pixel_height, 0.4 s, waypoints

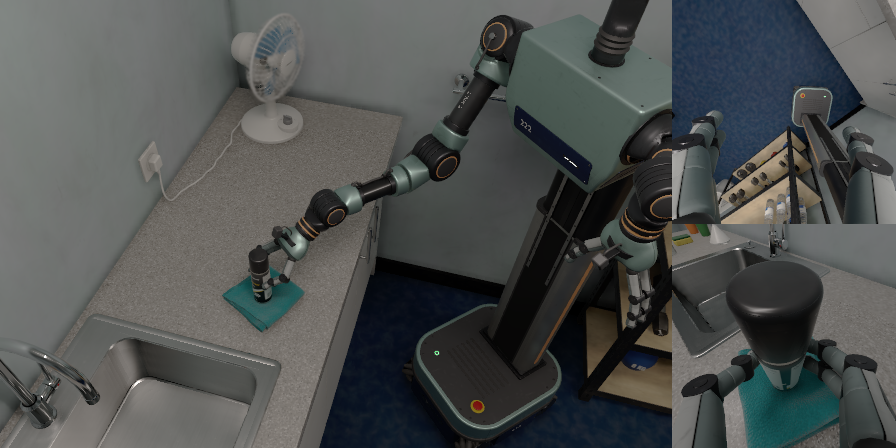R -166 1112 828, -69 58 -43, -53 0 85, 40, tips 0 -31 145, 12 25 147, -12 27 147. L 473 791 573, 0 100 0, -49 0 87, 126, tips 0 75 145, 12 -74 147, -12 -74 147. Camera 1211, 1 74 67, 100 -1 0

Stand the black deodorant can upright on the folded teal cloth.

R260274099500500500509t500495500i500505500m500505500 L602285420500500500500
